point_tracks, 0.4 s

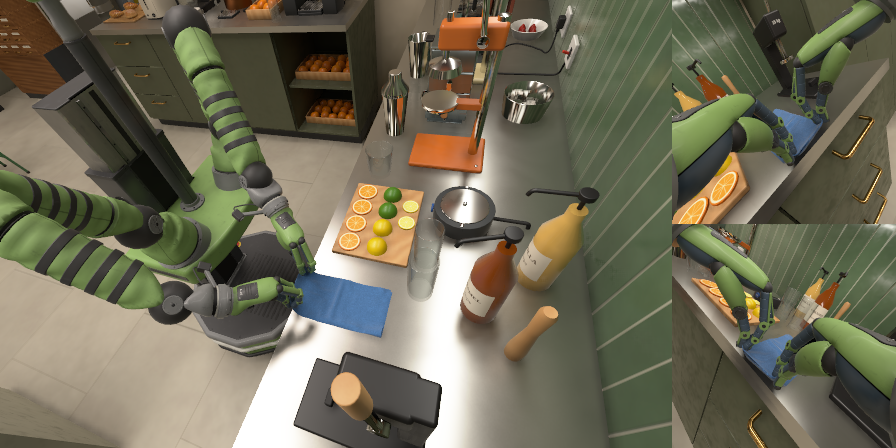R -109 182 742, 44 43 78, 87 -43 -25, 0, tips 14 35 146, 23 47 145, 7 49 144. L -80 110 796, 28 81 51, -56 -29 77, 0, tips 14 -35 146, 24 -44 145, 5 -48 144. Camera 707, -14 -62 -77
0: (254.9, 287.2, 0.648)
1: (284.4, 303.1, 0.744)
2: (291.5, 299.9, 0.739)
3: (0.014, 0.035, 0.146)
4: (0.023, 0.047, 0.145)
5: (0.007, 0.049, 0.144)
10: (285.3, 228.3, 0.735)
11: (300.7, 265.6, 0.804)
12: (304.6, 268.8, 0.789)
13: (0.014, -0.035, 0.146)
14: (0.024, -0.044, 0.145)
15: (0.005, -0.048, 0.144)

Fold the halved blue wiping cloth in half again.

0: (255.0, 285.4, 0.639)
1: (284.9, 301.8, 0.735)
2: (292.1, 298.5, 0.730)
3: (0.016, 0.051, 0.144)
4: (0.020, 0.036, 0.139)
5: (0.006, 0.044, 0.141)
10: (285.8, 225.7, 0.726)
11: (301.4, 263.7, 0.795)
12: (305.4, 266.8, 0.779)
13: (0.015, -0.050, 0.144)
14: (0.020, -0.033, 0.139)
15: (0.005, -0.043, 0.141)
